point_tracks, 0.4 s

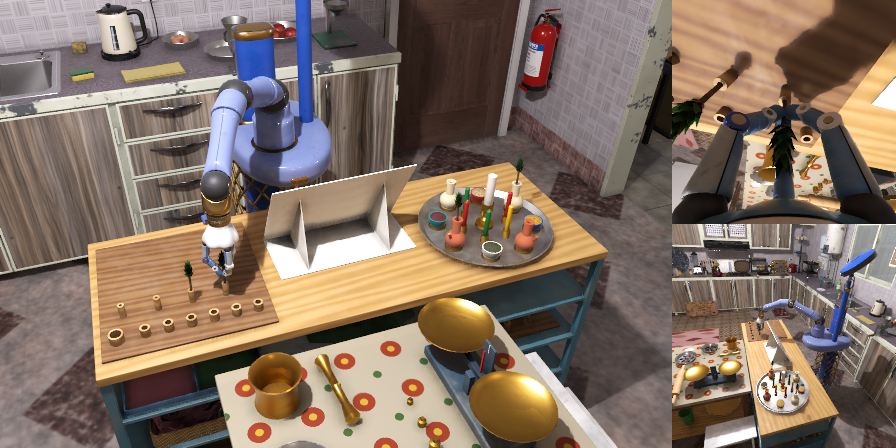R -297 124 1673, -1 87 50, 100 -3 7, 1, tips 0 -9 146, 8 5 146, -7 4 147. Base. Camera 1176, 0 -81 -59
0: (219.0, 230.9, 1.613)
1: (218.5, 270.1, 1.672)
2: (226.7, 269.8, 1.674)
3: (0.000, -0.009, 0.146)
4: (0.008, 0.005, 0.146)
5: (-0.007, 0.004, 0.147)
base: (0.000, 0.000, 0.000)

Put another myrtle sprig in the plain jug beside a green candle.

0: (216.8, 208.2, 1.577)
1: (216.6, 249.0, 1.636)
2: (224.5, 248.8, 1.638)
3: (0.000, -0.002, 0.143)
4: (0.001, 0.000, 0.141)
5: (0.001, -0.001, 0.142)
